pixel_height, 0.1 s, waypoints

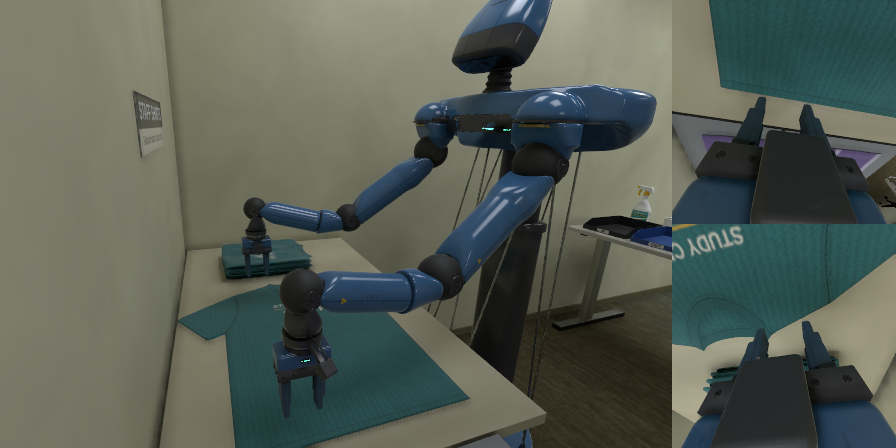R -260 490 1114, 0 100 0, -94 0 -34, 50. L -49 487 522, 0 100 0, 94 0 34, 50. Base. Camera 571, 1 27 96, 100 -3 0

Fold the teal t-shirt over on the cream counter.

R255277056500500500500 L300414058 B500500500
